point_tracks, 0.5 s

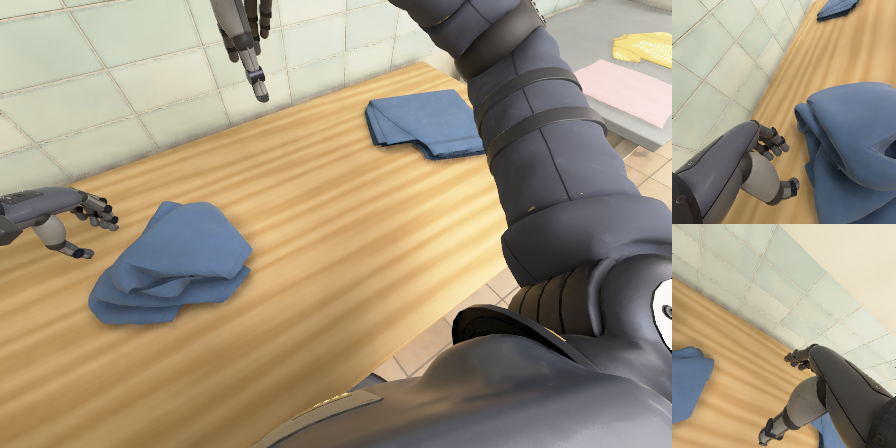R -115 -201 359, 0 58 81, -44 -73 52, 96, tips 15 -12 123, 21 106 124, 4 106 125, -13 107 122, -28 104 102. L -406 24 466, 0 58 81, -18 80 -57, 41, tips 15 -20 124, 21 -75 125, 4 -77 125, -12 -76 122, -27 -77 109. Base. Head -26 54. Camera 1281, 0 -58 -81
0: (214.3, -61.4, 0.261)
1: (260.1, 90.5, 0.329)
2: (236.2, 51.3, 0.389)
3: (0.015, -0.012, 0.123)
4: (0.021, 0.106, 0.124)
5: (0.004, 0.106, 0.125)
6: (-0.013, 0.107, 0.122)
7: (-0.028, 0.104, 0.102)
10: (32.7, 188.8, 0.368)
11: (83.3, 252.5, 0.448)
12: (107.7, 222.6, 0.483)
13: (0.015, -0.020, 0.124)
14: (0.021, -0.075, 0.125)
15: (0.004, -0.077, 0.125)
16: (-0.012, -0.076, 0.122)
17: (-0.027, -0.077, 0.109)
base: (0.000, 0.000, 0.000)
head: (-0.451, 0.950)

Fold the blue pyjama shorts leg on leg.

0: (214.4, -61.4, 0.261)
1: (260.2, 90.4, 0.329)
2: (236.3, 51.3, 0.389)
10: (63.3, 211.5, 0.405)
11: (109.3, 261.0, 0.492)
12: (122.5, 243.0, 0.513)
13: (0.015, -0.030, 0.123)
14: (0.021, -0.066, 0.124)
15: (0.004, -0.069, 0.125)
16: (-0.012, -0.072, 0.122)
17: (-0.027, -0.073, 0.109)
